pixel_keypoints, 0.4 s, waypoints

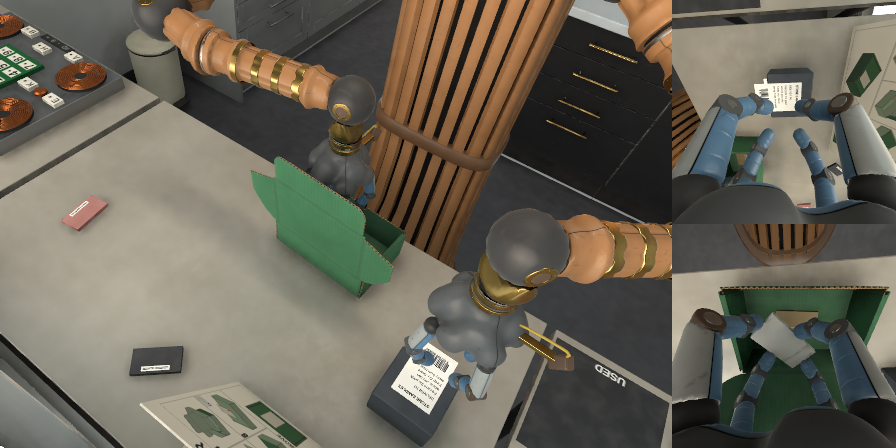R -3 -34 1005, -10 61 78, 11 79 -60, 85, tips 0 -53 179, 33 0 179, 0 52 179, -32 0 179. L 175 200 713, -9 62 78, 12 78 -61, 50, tips 0 35 179, 34 0 179, 0 -34 178, -34 0 179. Base. Camera 871, 10 -62 -78

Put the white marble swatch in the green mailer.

R509451534499482526504530536t500505499i492500497m500492498r509500496 L638639500619729498607660502t500501501i500500500m500500500r500500500 B500500500
